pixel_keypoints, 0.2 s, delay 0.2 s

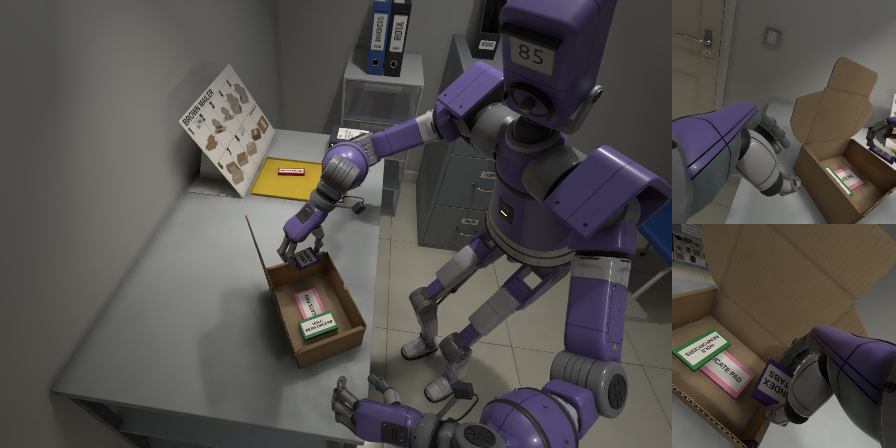R -78 74 892, -4 71 71, -84 36 -41, 56, tips 15 12 124, 23 83 125, 6 82 125, -11 43 56. L 40 287 654, -29 -14 95, 96 -3 29, 40, tips 15 -19 125, 22 -75 125, 4 -74 125, -13 -75 122. Base. Camera 805, 4 -70 -71

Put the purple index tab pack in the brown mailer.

R470532430483578431459590444t501510499i500497500m500496500r500500500 L549802500538732501504739498t500500500i500500500m500501500 B500500500
